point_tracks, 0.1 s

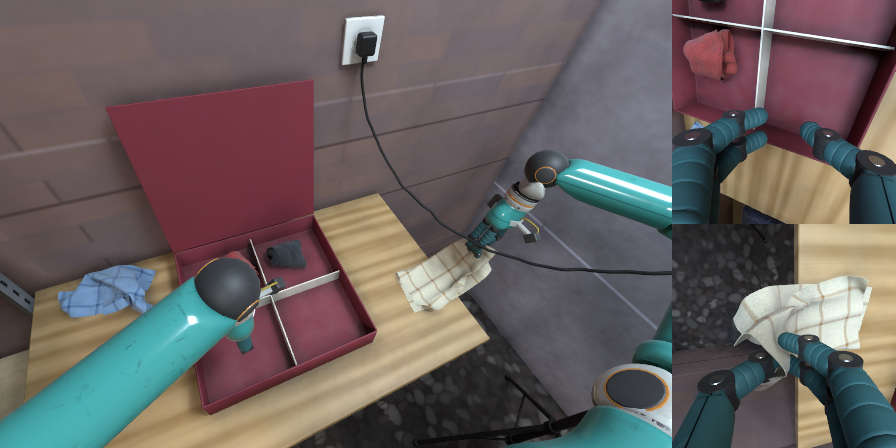R 335 59 777, -28 70 66, -85 14 -51, 0, tips 0 -6 146, 12 3 147, -12 4 148. L -178 169 571, -24 41 88, 47 84 -26, 28, tips 0 23 145, 12 -22 147, -12 -22 147. Base. Camera 1447, 8 -65 -75
0: (507.7, 211.3, 0.698)
1: (478.8, 247.1, 0.782)
2: (473.5, 248.6, 0.772)
3: (0.000, -0.006, 0.146)
4: (0.012, 0.003, 0.147)
5: (-0.012, 0.004, 0.148)
10: (230.6, 307.5, 0.465)
11: (238.8, 332.7, 0.565)
12: (228.0, 307.3, 0.577)
13: (0.000, 0.023, 0.145)
14: (0.012, -0.022, 0.147)
15: (-0.012, -0.022, 0.147)
base: (0.000, 0.000, 0.000)

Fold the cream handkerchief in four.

0: (499.1, 213.3, 0.685)
1: (473.8, 248.1, 0.774)
2: (467.8, 250.1, 0.765)
3: (0.000, 0.007, 0.140)
4: (0.012, -0.008, 0.142)
5: (-0.012, -0.009, 0.142)
10: (230.4, 307.5, 0.466)
11: (238.7, 332.8, 0.565)
12: (227.9, 307.3, 0.578)
